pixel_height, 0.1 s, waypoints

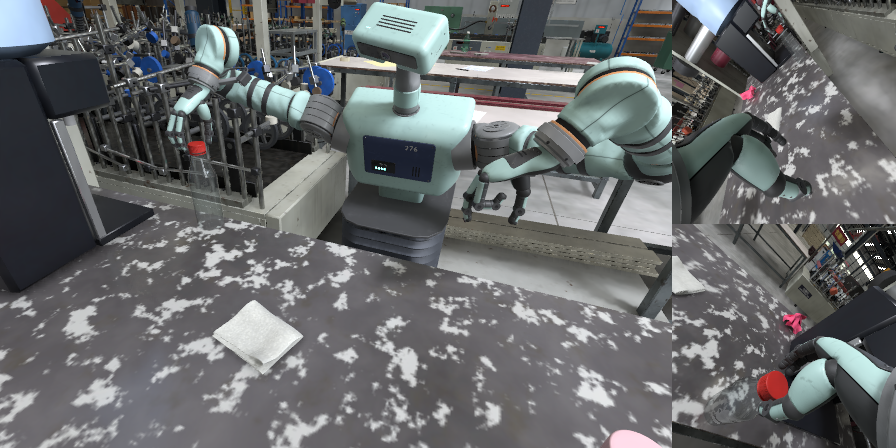R -291 249 722, 0 100 -1, -59 -1 -80, 47, tips 13 9 105, 17 69 105, 3 68 105. L 238 259 453, 0 100 0, 100 0 -5, 36, tips 13 -6 105, 13 -72 105, 5 -37 62. Camera 452, 1 52 85, 100 -2 0

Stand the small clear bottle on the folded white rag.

R195143200501501500498t500501500i500499500m500501500 L490216193499501500499t500500500i500500500m500500500
